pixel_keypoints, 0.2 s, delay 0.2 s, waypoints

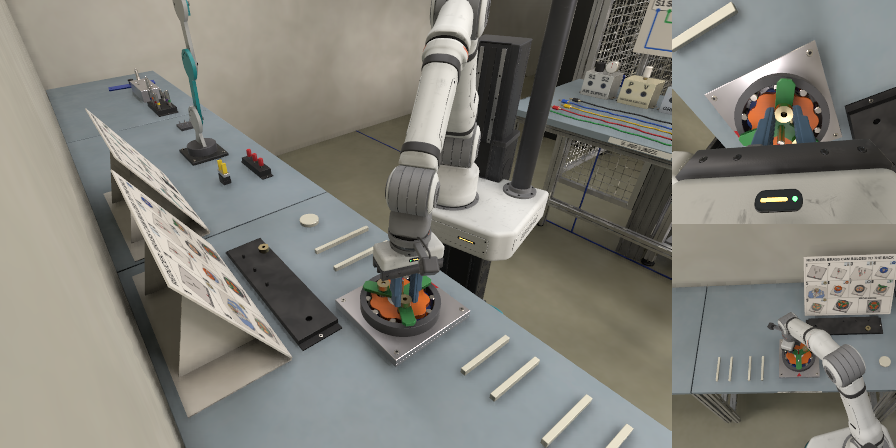R 127 133 754, 4 83 56, -96 19 -20, 23. Camera 619, -4 -82 -56

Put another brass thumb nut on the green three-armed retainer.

R572529499582608490554607508
